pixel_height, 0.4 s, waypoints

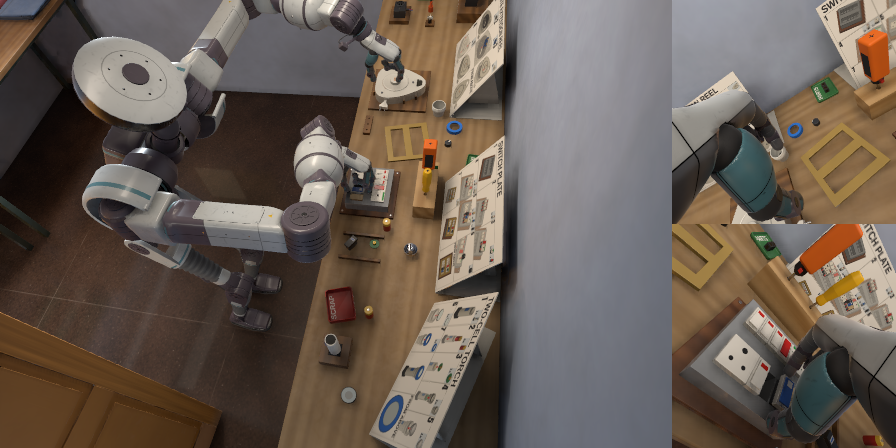R -86 1267 897, -6 95 -30, 98 0 -19, 33, tips 21 22 153, 21 95 155, 9 55 84. L 35 1080 1217, 0 100 0, -98 0 18, 41, tips 21 -16 153, 21 -101 154, 9 -54 92. Base. Camera 1335, -11 85 51, 99 13 0

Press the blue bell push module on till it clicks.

R354183097506501502501t500499500i500501500m499499508 L385077255500500500501t500500500i500499500m500500500 B500500500
